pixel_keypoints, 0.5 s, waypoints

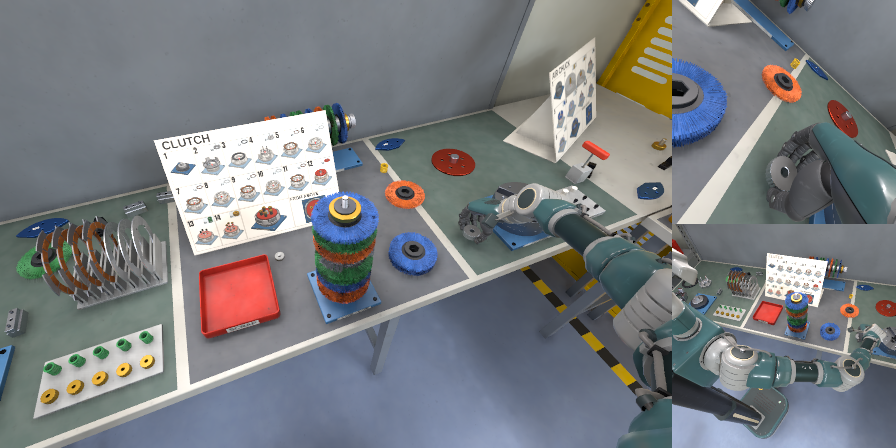R 365 23 848, 1 67 74, -39 -68 62, 37, tips 15 21 124, 21 74 125, 4 73 125, -12 67 122, -27 69 109. Base. Head -3 49. Camera 690, 0 -66 -75

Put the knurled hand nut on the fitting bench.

R647469513637525517627507506t501518496i499489498m501494498l500501500 B500500500
